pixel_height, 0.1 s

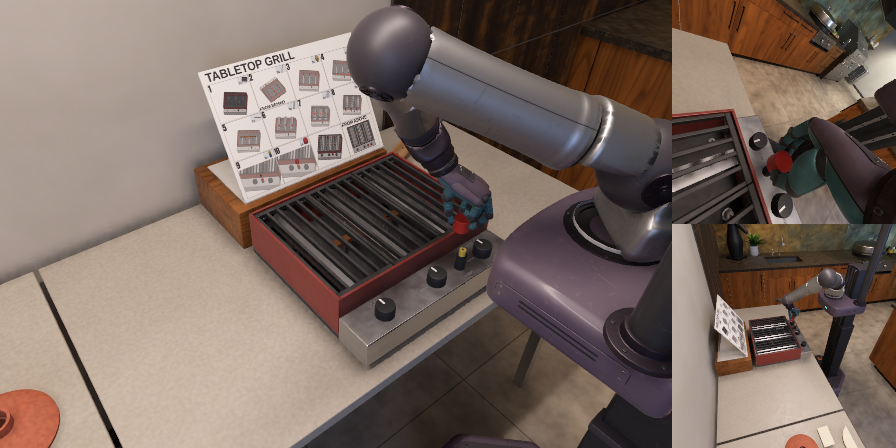R 259 653 809, 0 100 -1, 97 0 -23, 24, tips 16 26 124, 24 64 125, 6 65 125, -10 43 56, -22 42 51. Base. Camera 833, 0 64 77, 100 -1 0

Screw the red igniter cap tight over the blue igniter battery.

R465224179500477500485t501516496i499492498m500493498r500500500l500500500 B500500500
